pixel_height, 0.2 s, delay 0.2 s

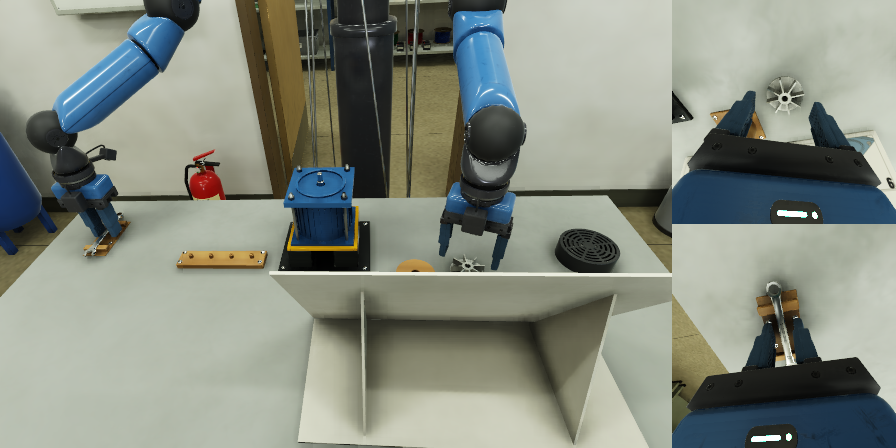R -521 505 646, 0 100 0, 100 0 -8, 28. L 201 479 496, 0 100 0, 90 0 -44, 76. Camera 525, -4 63 78, 100 6 0

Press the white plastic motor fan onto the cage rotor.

R104226025 L469252046
